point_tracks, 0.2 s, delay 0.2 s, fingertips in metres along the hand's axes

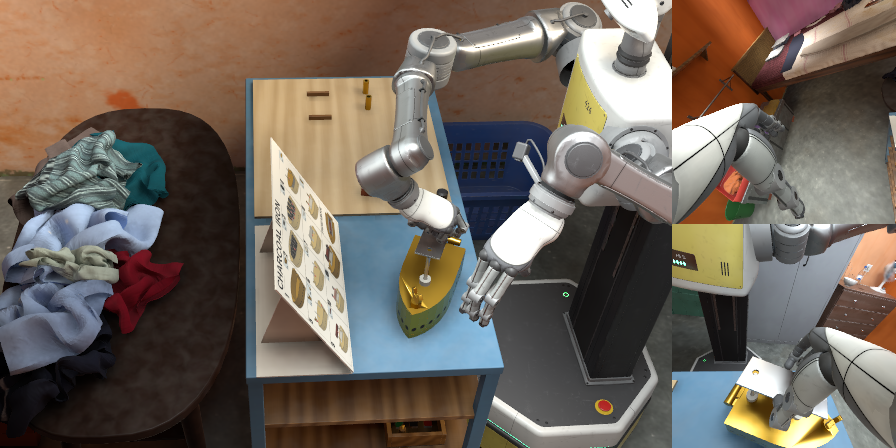R 206 13 1786, 9 45 89, 93 28 -24, 28, tips 15 20 123, 17 79 124, 7 48 68, -11 46 60. L 238 93 1302, -3 71 71, 72 -48 51, 104, tips 9 10 133, 25 -112 135, 7 -113 135, -11 -113 131. Base. Camera 1446, 3 -71 -71
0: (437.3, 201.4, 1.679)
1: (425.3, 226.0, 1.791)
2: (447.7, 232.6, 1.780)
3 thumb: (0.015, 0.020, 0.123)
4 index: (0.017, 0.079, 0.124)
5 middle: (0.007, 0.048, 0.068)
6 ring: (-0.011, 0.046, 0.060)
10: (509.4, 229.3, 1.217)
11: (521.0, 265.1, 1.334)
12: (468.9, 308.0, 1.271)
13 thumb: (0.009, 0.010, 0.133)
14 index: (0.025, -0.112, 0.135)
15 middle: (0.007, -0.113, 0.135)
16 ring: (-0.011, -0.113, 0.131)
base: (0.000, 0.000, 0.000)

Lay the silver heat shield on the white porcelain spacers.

0: (436.8, 203.9, 1.684)
1: (428.4, 229.4, 1.795)
2: (443.6, 233.9, 1.787)
3 thumb: (0.017, 0.039, 0.118)
4 index: (0.019, 0.060, 0.117)
10: (509.5, 229.1, 1.217)
11: (521.1, 264.9, 1.334)
12: (469.0, 307.8, 1.271)
